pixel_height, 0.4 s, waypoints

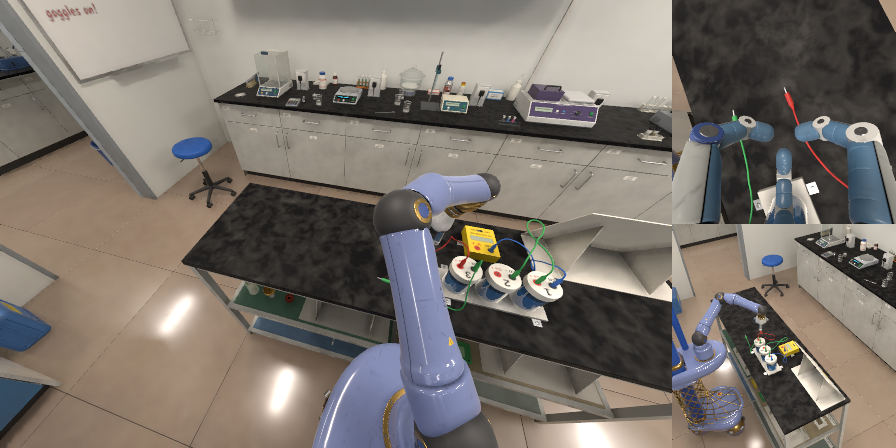R 261 575 488, -43 89 15, 86 36 37, 26, tips 0 -21 132, 19 11 132, -18 11 132. Base. Head 15 47. Camera 704, 0 73 68, 100 0 0

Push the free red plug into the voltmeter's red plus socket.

R402240073474545520500t500500500i500500500m500500500 E500500
